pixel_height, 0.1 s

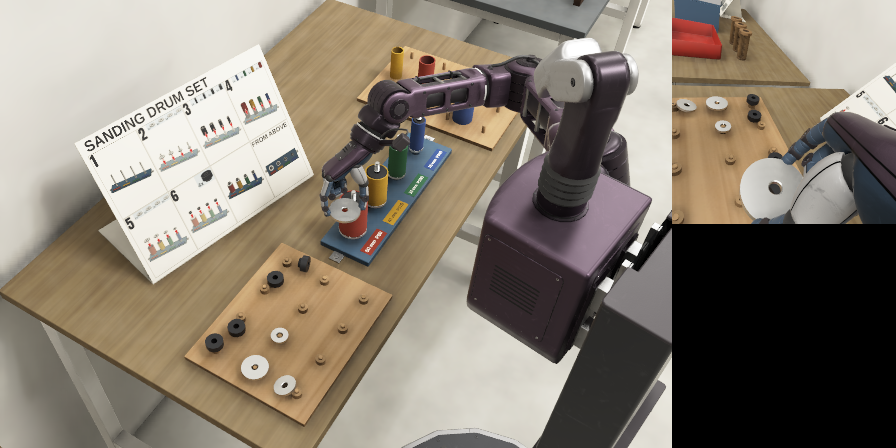R 11 950 890, 7 93 -37, -97 -3 -25, 33, tips 12 8 104, 12 71 105, 5 37 53, -9 36 47, -18 35 43. Base. Camera 1107, 0 74 67, 100 0 0

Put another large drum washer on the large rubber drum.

R349186153501492500485t500511499i501489499m500500500r500499501l500500500 B500500500
